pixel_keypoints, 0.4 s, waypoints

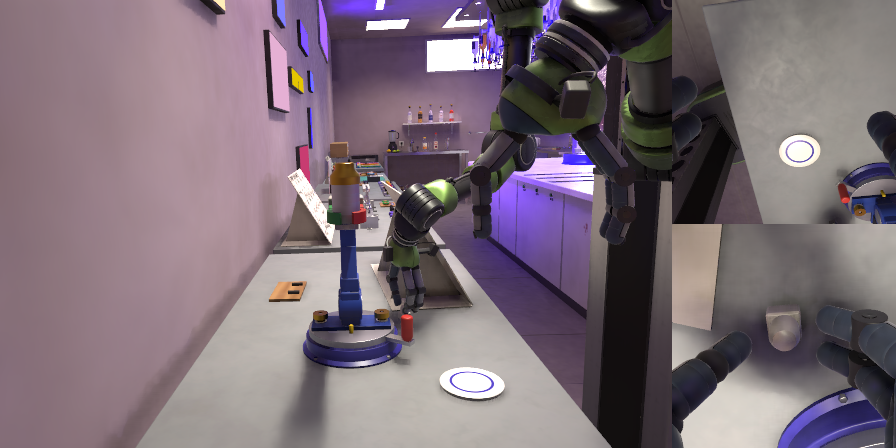R 151 176 1109, 4 98 17, 39 14 -91, 37, tips 0 -28 145, 12 27 146, -12 26 146. L 203 0 480, 4 98 18, -97 -1 26, 99, tips 0 59 145, 12 -57 147, -12 -57 147. Base. Camera 415, -4 -98 -18

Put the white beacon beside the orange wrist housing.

R564550505560622502571633508t500499500i500500500m500500500 L713308500642498501779500499t500500500i500500500m500500500 B500500500
